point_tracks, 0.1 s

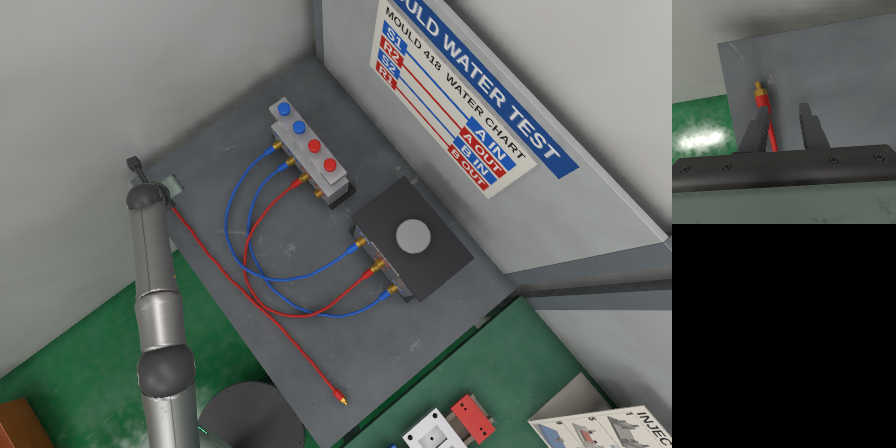R -453 -90 1112, -20 -18 96, 84 -54 7, 32. Camera 1137, 1 -20 -98
0: (155.5, 194.5, 0.997)
1: (156.7, 194.4, 1.110)
2: (173.8, 184.0, 1.114)

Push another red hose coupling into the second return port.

0: (148.1, 194.9, 1.002)
1: (151.3, 198.5, 1.117)
2: (166.8, 186.1, 1.120)
